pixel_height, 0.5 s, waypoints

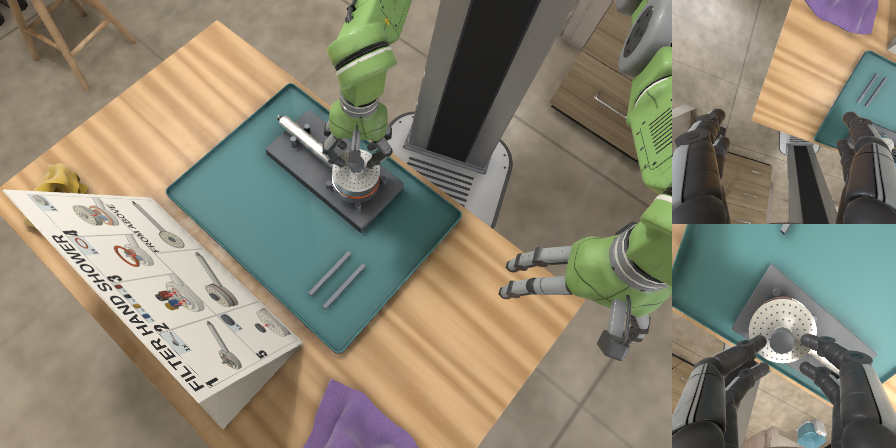R 29 775 458, 0 100 0, -100 0 7, 37, tips 18 -27 147, 18 27 147, -18 26 147, -18 -26 146. L 280 593 144, 0 100 0, -93 0 37, 126, tips 18 74 147, 18 -74 147, -18 -74 147, -18 74 147. Base. Camera 887, -1 92 38, 100 1 0

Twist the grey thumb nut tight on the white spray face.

R357154110500500500486t500507500i500494500m500492500r500508500 L570299294500500500500 B500500500
